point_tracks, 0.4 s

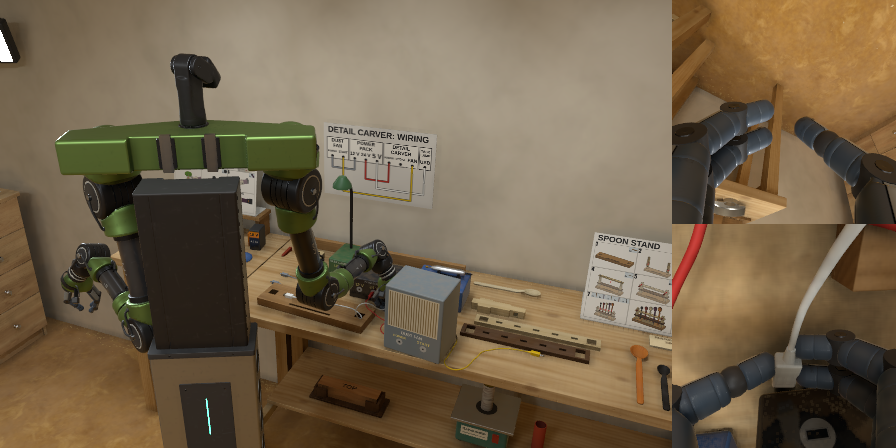R 185 304 2149, -2 86 51, -92 -21 33, 9, tips 0 -13 128, 12 12 130, -12 14 130. L -793 262 1936, -4 73 68, -99 7 -13, 15, tips 0 17 145, 12 -16 146, -12 -16 146. Base. Camera 2030, 0 -91 -42
0: (389.9, 281.5, 2.088)
1: (391.6, 310.3, 2.145)
2: (383.8, 308.2, 2.154)
3: (0.000, -0.013, 0.128)
4: (0.012, 0.012, 0.130)
5: (-0.012, 0.014, 0.130)
10: (75.7, 280.1, 1.855)
11: (79.2, 306.0, 1.934)
12: (90.8, 305.0, 1.939)
13: (0.000, 0.017, 0.145)
14: (0.012, -0.016, 0.146)
15: (-0.012, -0.016, 0.146)
base: (0.000, 0.000, 0.000)

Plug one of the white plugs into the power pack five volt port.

0: (388.1, 278.3, 2.070)
1: (389.4, 305.2, 2.136)
2: (383.8, 304.0, 2.141)
3: (0.000, -0.004, 0.123)
4: (0.012, 0.006, 0.126)
5: (-0.012, 0.006, 0.126)
10: (75.6, 280.1, 1.855)
11: (79.0, 306.0, 1.934)
12: (90.8, 305.1, 1.939)
